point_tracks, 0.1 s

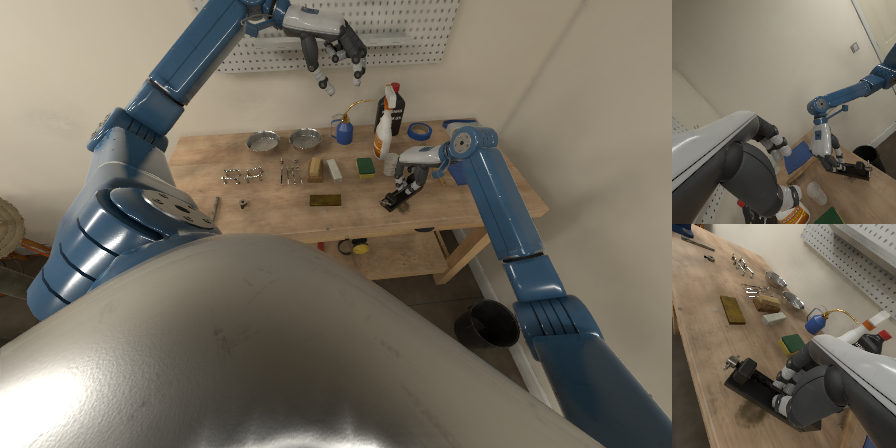R 250 -130 830, 0 57 82, -63 -64 45, 3, tips 21 53 176, 33 77 178, 9 79 177, -15 61 79, -31 60 72. L 19 -391 640, 41 55 73, -91 19 37, 54, tips 21 -28 177, 34 -104 178, 9 -104 178, -14 -57 94, -30 -55 84. Camera 1558, 0 -57 -82
0: (414.2, 159.9, 0.732)
1: (407.4, 188.4, 0.825)
2: (402.4, 184.7, 0.836)
3: (0.021, 0.053, 0.176)
4: (0.033, 0.077, 0.178)
5: (0.009, 0.079, 0.177)
6: (-0.015, 0.061, 0.079)
7: (-0.031, 0.060, 0.072)
10: (322.6, 31.4, 0.552)
11: (329.8, 86.8, 0.654)
12: (354.7, 75.7, 0.626)
13: (0.021, -0.028, 0.177)
14: (0.034, -0.104, 0.178)
15: (0.009, -0.104, 0.178)
16: (-0.014, -0.057, 0.094)
17: (-0.030, -0.055, 0.084)

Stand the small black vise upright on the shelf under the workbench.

0: (414.8, 158.3, 0.727)
1: (407.5, 187.0, 0.820)
2: (403.2, 183.8, 0.829)
3: (0.024, 0.076, 0.167)
4: (0.030, 0.064, 0.172)
5: (0.008, 0.068, 0.172)
6: (-0.014, 0.061, 0.079)
7: (-0.031, 0.059, 0.072)
10: (322.4, 31.3, 0.552)
11: (329.6, 86.8, 0.653)
12: (354.6, 75.7, 0.626)
13: (0.021, -0.029, 0.177)
16: (-0.014, -0.057, 0.093)
17: (-0.031, -0.056, 0.084)
